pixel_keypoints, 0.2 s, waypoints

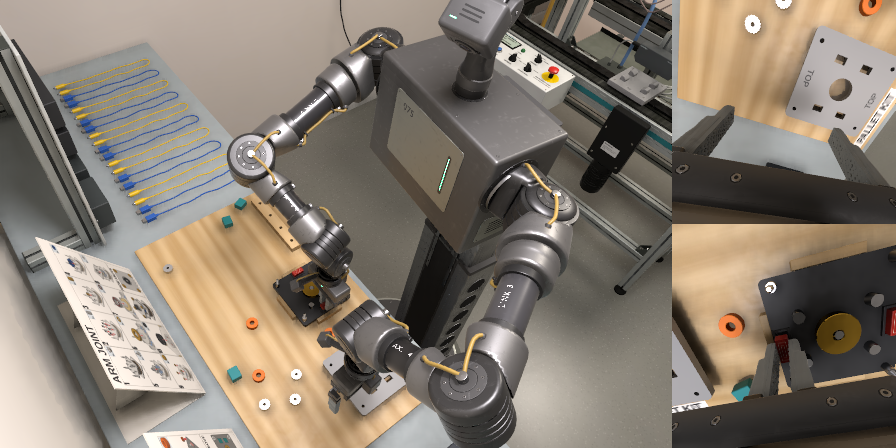R -24 198 1361, -7 61 79, -61 -65 45, 13. L 40 346 1126, -7 61 79, 73 -51 46, 110. Base. Camera 1250, 7 -62 -79

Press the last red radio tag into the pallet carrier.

R492579504491620506487613501 B500500500
